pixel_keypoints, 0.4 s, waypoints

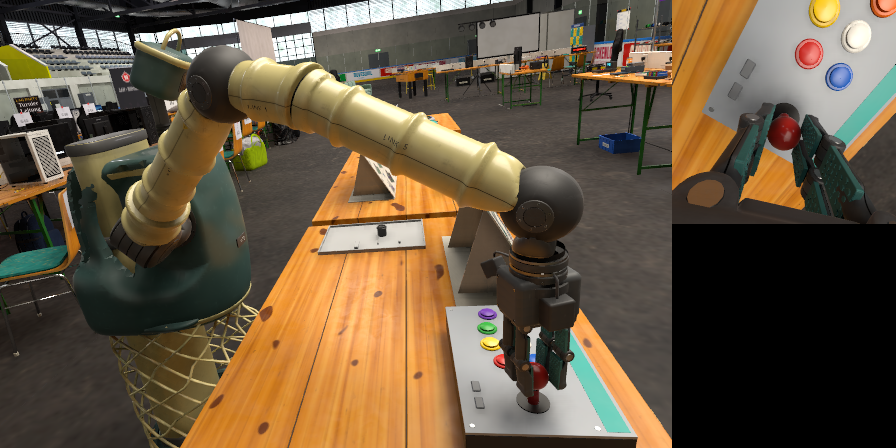R 263 192 552, 14 93 34, 98 -18 9, 32. Base. Camera 515, -13 -93 -34

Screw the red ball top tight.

R698597503677706535714726471 B500500500
